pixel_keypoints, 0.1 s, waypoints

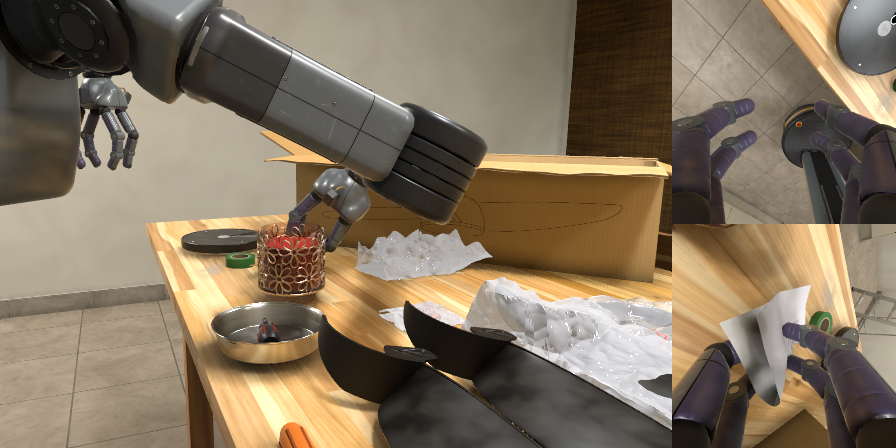R -69 41 1097, -61 72 33, -73 -67 12, 0, tips 22 -11 177, 22 7 177, -22 10 176, -22 -9 177. L -515 -140 1227, 0 98 18, 92 7 -38, 69, tips 22 44 176, 22 -44 176, -22 -44 176, -22 44 176. Camera 296, 0 -98 -18

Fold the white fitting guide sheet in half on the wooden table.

R500469503472545500464535501t500524488i500466480m500469483r500534481 L265322500285405499253404501t500500500i500500500m500500500r500500500
